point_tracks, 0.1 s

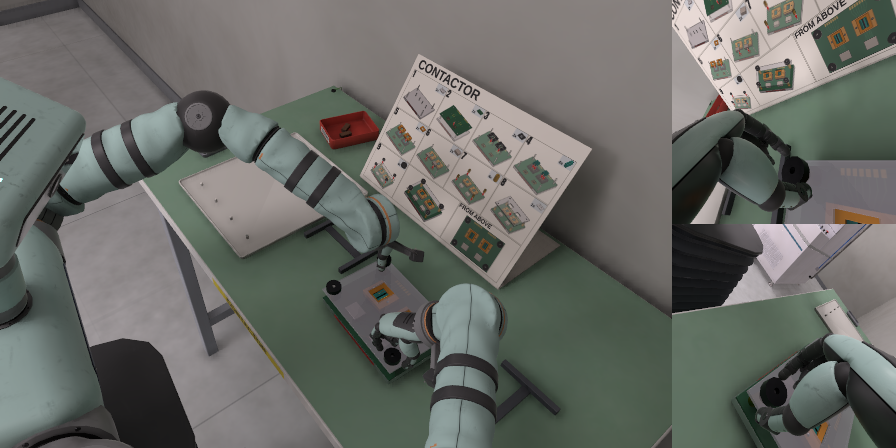R 90 206 824, 0 70 71, -78 -45 44, 23, tips 13 15 104, 12 64 106, 5 36 62. L 91 61 970, 1 71 70, -26 68 -69, 23, tips 13 -15 104, 13 -64 105, 5 -37 62. Base. Camera 1647, 0 -71 -70
0: (398.2, 308.9, 0.739)
1: (403.0, 361.0, 0.814)
2: (380.6, 346.0, 0.833)
3: (0.013, 0.015, 0.104)
4: (0.012, 0.064, 0.106)
5: (0.005, 0.036, 0.062)
10: (387.8, 208.4, 0.886)
11: (381.4, 263.9, 0.956)
12: (385.9, 247.5, 0.985)
13: (0.013, -0.015, 0.104)
14: (0.013, -0.064, 0.105)
15: (0.005, -0.037, 0.062)
base: (0.000, 0.000, 0.000)

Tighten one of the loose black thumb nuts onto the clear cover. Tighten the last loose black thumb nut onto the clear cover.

0: (398.1, 308.4, 0.739)
1: (403.1, 360.8, 0.814)
2: (380.0, 346.4, 0.832)
3: (0.012, 0.014, 0.104)
4: (0.012, 0.065, 0.105)
10: (387.8, 209.7, 0.885)
11: (383.1, 265.5, 0.954)
12: (383.1, 248.3, 0.984)
15: (0.005, -0.037, 0.061)
